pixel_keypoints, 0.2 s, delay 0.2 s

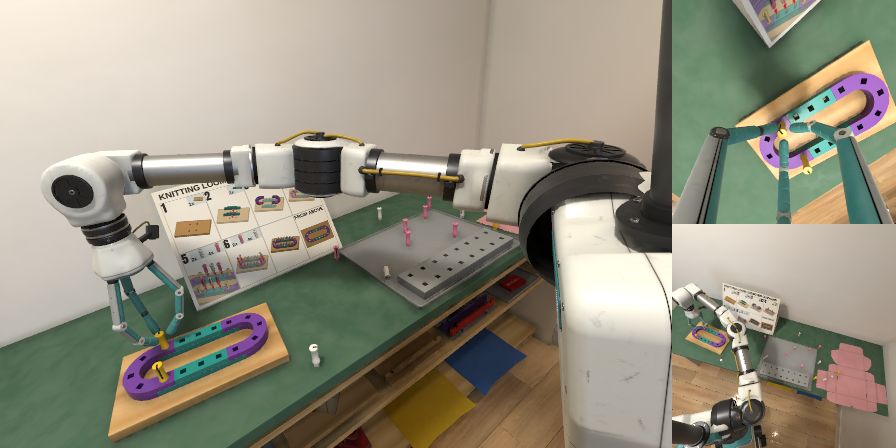R -328 202 573, 12 89 43, 80 17 -58, 21, tips 0 -17 199, 14 8 199, -14 8 199. Base. Camera 1271, -11 -89 -44

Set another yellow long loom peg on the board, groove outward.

R347532527360607527375618523t500497500i503501500m497502500 B500500500
